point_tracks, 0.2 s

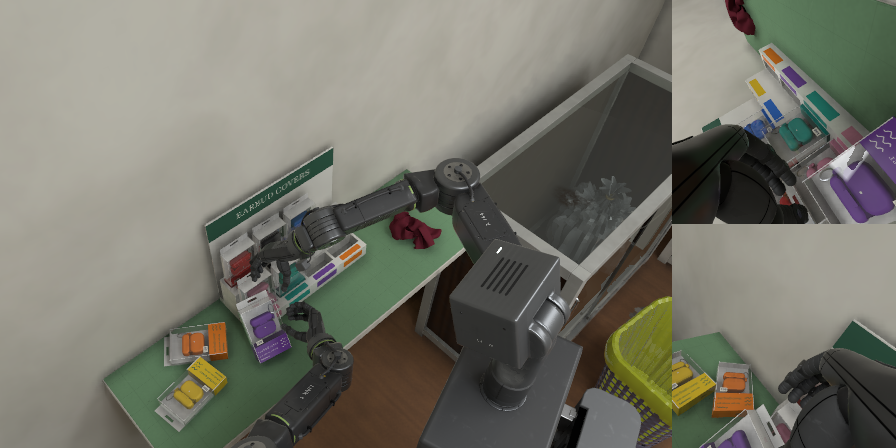R -144 125 1334, -16 81 57, -92 -33 22, 55, tips 12 6 105, 18 74 106, 4 73 106, -10 74 102, -22 73 92. L -107 224 1399, -87 -13 47, -44 62 -65, 17, tips 13 -24 105, 17 -54 106, 3 -54 106, -11 -55 103, -23 -57 91. Base. Camera 2207, 3 -65 -76
0: (274.6, 236.5, 1.266)
1: (284.6, 286.5, 1.325)
2: (253.8, 274.4, 1.342)
3: (0.012, 0.006, 0.105)
4: (0.018, 0.074, 0.106)
5: (0.004, 0.073, 0.106)
6: (-0.010, 0.074, 0.102)
7: (-0.022, 0.073, 0.092)
10: (333.9, 332.2, 1.343)
11: (284.0, 326.8, 1.387)
12: (292.0, 315.0, 1.412)
13: (0.013, -0.024, 0.105)
14: (0.017, -0.054, 0.106)
15: (0.003, -0.054, 0.106)
16: (-0.011, -0.055, 0.103)
17: (-0.023, -0.057, 0.091)
base: (0.000, 0.000, 0.000)

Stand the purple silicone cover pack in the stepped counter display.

0: (274.3, 236.4, 1.266)
1: (284.4, 286.4, 1.325)
2: (253.4, 274.3, 1.342)
4: (0.018, 0.073, 0.106)
5: (0.004, 0.072, 0.106)
7: (-0.023, 0.076, 0.091)
10: (324.7, 340.4, 1.319)
11: (279.0, 333.9, 1.382)
12: (290.3, 322.3, 1.407)
13: (0.013, -0.021, 0.105)
14: (0.017, -0.058, 0.105)
15: (0.003, -0.058, 0.105)
16: (-0.011, -0.058, 0.102)
17: (-0.023, -0.060, 0.092)
